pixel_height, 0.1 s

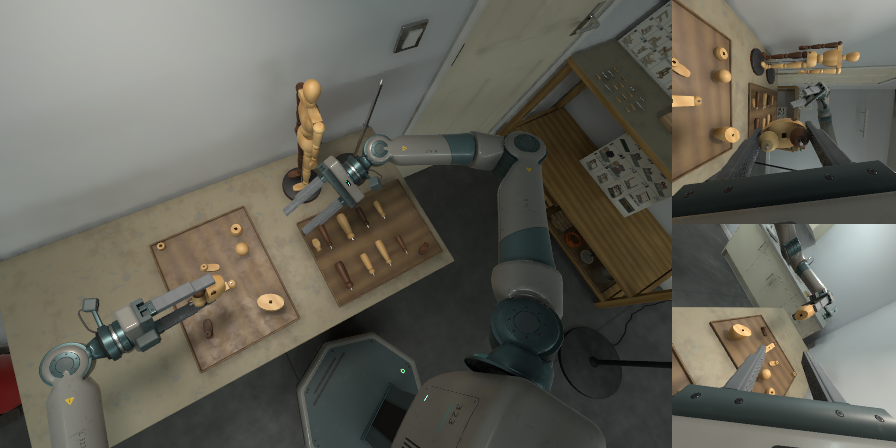R 16 779 299, -71 36 -60, -65 -67 36, 66. L -173 767 120, 78 27 56, 13 -95 28, 79. Base. Camera 1028, 13 93 35, 99 -14 0

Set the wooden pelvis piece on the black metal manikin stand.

R298224239462508506500 L236270268527500479496 B500500500
